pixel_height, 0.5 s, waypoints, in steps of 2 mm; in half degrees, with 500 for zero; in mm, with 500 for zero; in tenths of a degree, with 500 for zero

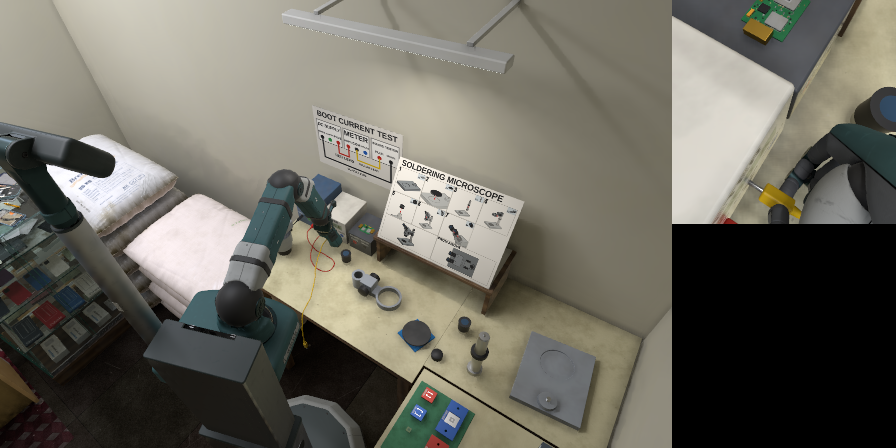R -152 1304 1175, -35 70 62, 59 68 -44, 2, tips 18 34 106, 19 56 108, 7 46 63. Base. Camera 2156, -7 72 69, 100 9 0

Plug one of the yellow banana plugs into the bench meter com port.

R328236426500500500498t501511494i503488492m500499500 B500500500
